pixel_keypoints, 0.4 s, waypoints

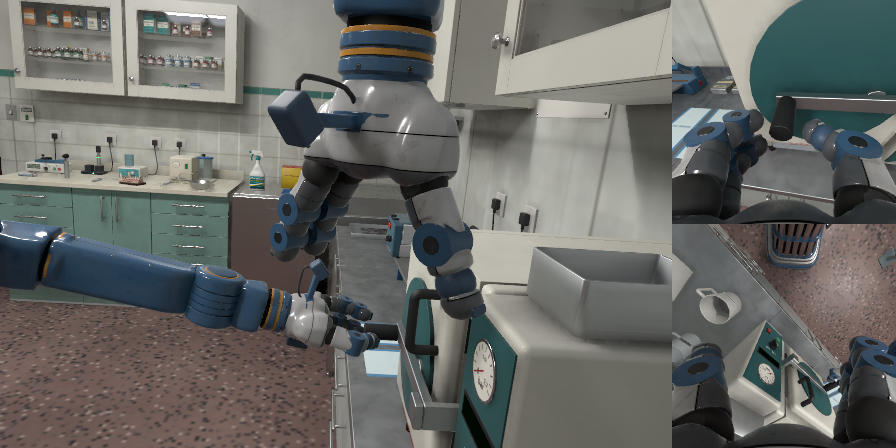R 23 22 322, -7 97 23, -72 -20 67, 115, tips 0 -72 116, 15 70 117, -15 70 117. L 35 159 697, 93 27 24, 18 24 -95, 35, tips 0 29 116, 15 -28 117, -15 -28 117. Camera 522, 7 -97 -23

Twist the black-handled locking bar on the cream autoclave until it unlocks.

R548277500 L461630501540666512533648491t500491500i500508500m500508500
